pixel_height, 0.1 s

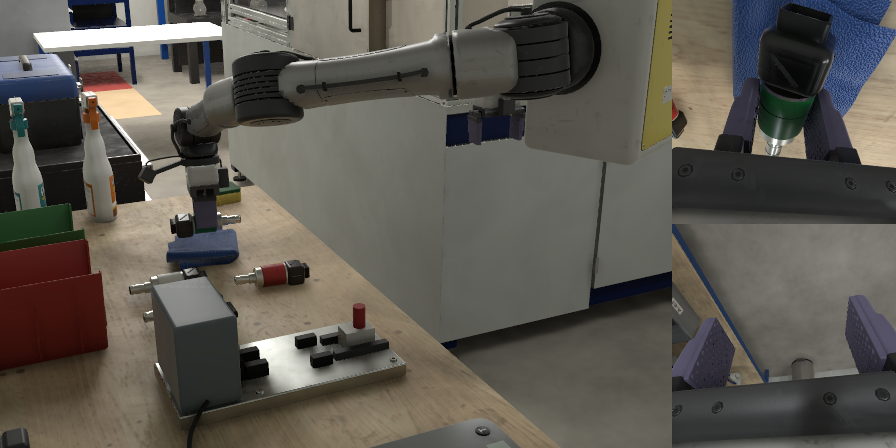R 351 476 1830, 0 100 0, 93 0 37, 94. L -251 531 1462, 4 99 -14, -24 15 96, 39. Base. Camera 604, -1 35 94, 100 2 0

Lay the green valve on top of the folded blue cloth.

R495135129 L205222066500500500481 B500500500
